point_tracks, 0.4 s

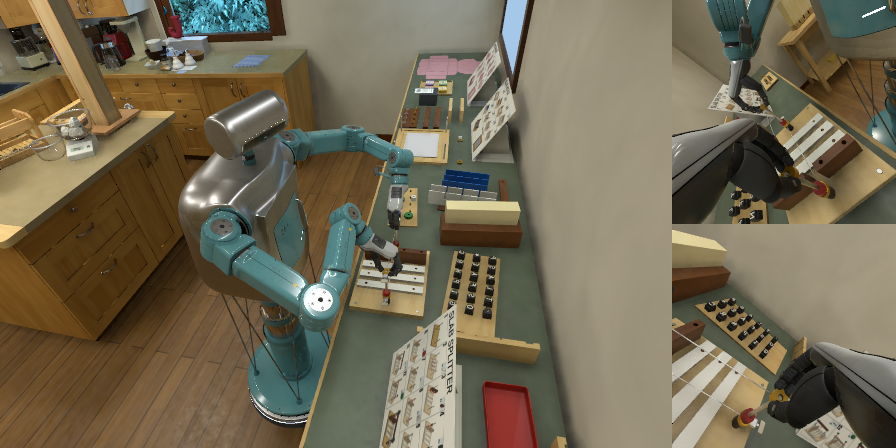R 154 137 1170, 14 77 63, 92 14 -37, 16, tips 15 31 124, 20 61 125, 4 62 124. L 204 -2 1340, 13 77 62, 21 -63 74, 17, tips 15 -30 125, 21 -60 125, 5 -62 125. Base. Camera 1893, -9 -77 -63
0: (383.4, 239.0, 1.095)
1: (380.1, 267.3, 1.177)
2: (391.5, 269.4, 1.164)
3: (0.015, 0.031, 0.124)
4: (0.020, 0.061, 0.125)
5: (0.004, 0.062, 0.124)
10: (392.5, 194.0, 1.265)
11: (394.3, 219.0, 1.353)
12: (393.3, 225.7, 1.326)
13: (0.015, -0.030, 0.125)
14: (0.021, -0.060, 0.125)
15: (0.005, -0.062, 0.125)
base: (0.000, 0.000, 0.000)

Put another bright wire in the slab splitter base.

0: (383.1, 243.9, 1.106)
1: (382.0, 272.1, 1.185)
2: (388.7, 273.4, 1.177)
3: (0.015, 0.049, 0.118)
4: (0.021, 0.050, 0.122)
5: (0.004, 0.055, 0.121)
10: (392.7, 197.3, 1.273)
11: (394.3, 223.4, 1.355)
12: (393.7, 227.3, 1.339)
13: (0.015, -0.048, 0.119)
14: (0.020, -0.052, 0.121)
15: (0.005, -0.053, 0.121)
